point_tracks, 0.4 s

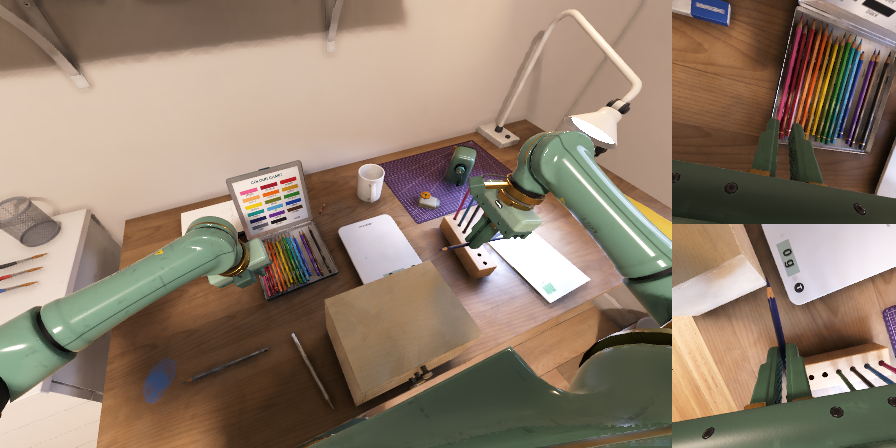R 291 35 572, -23 66 71, -21 -75 63, 6. L -181 113 618, 7 38 92, 89 -43 10, 12. Base. Head -22 50. Camera 627, 0 -64 -77
0: (513.1, 198.0, 0.486)
1: (476.7, 244.5, 0.564)
2: (470.0, 234.6, 0.580)
10: (233.1, 259.1, 0.507)
11: (261.9, 269.3, 0.619)
12: (248.7, 275.8, 0.616)
base: (0.000, 0.000, 0.000)
head: (-0.387, 0.873)

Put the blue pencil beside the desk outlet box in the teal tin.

0: (456.9, 170.6, 0.517)
1: (426.1, 214.0, 0.602)
2: (425.3, 207.4, 0.615)
10: (225.1, 267.1, 0.495)
11: (255.9, 276.5, 0.607)
12: (242.4, 283.1, 0.603)
